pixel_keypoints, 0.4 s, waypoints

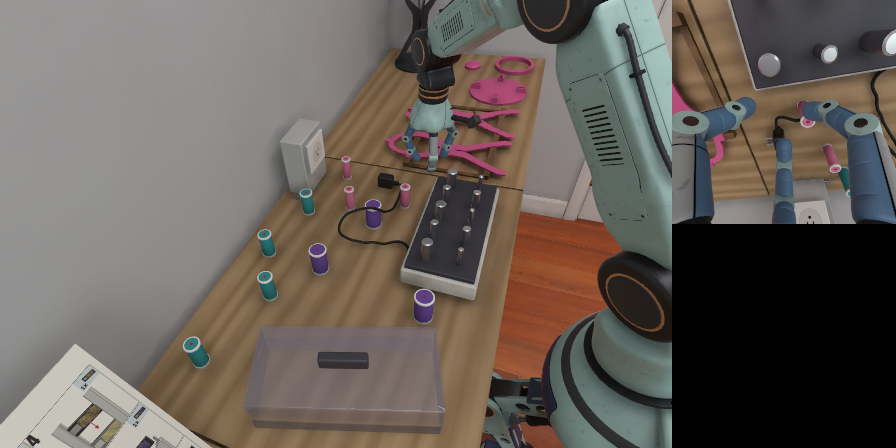R 211 -149 978, 10 72 69, -88 38 -28, 49, tips 0 -39 147, 25 14 147, -25 15 147. Base. Camera 716, -9 -72 -69

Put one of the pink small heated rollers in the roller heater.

R571359525579421518562431527t500513499i492495497m508495497 B500500500
